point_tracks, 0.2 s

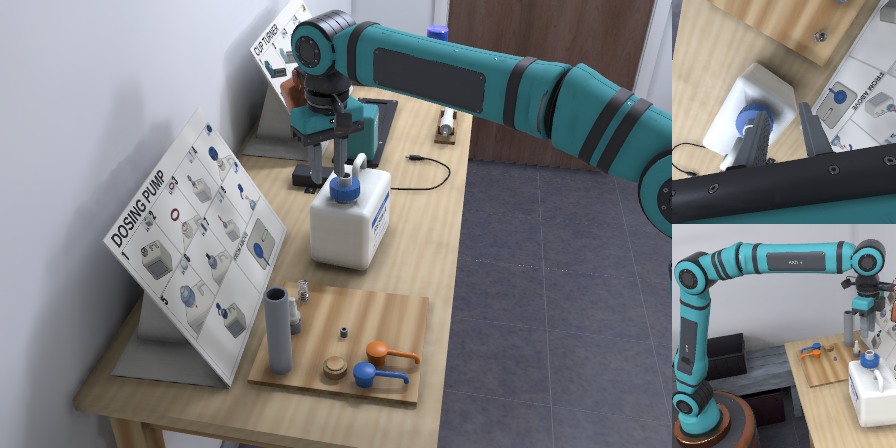R -13 -87 1176, 0 82 57, -86 29 -41, 32. Camera 815, -1 -82 -57
0: (326.3, 105.6, 1.108)
1: (340.5, 167.0, 1.187)
2: (313.5, 175.2, 1.166)

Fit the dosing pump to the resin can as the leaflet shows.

0: (314.3, 116.9, 1.080)
1: (329.5, 179.1, 1.159)
2: (301.7, 187.6, 1.138)
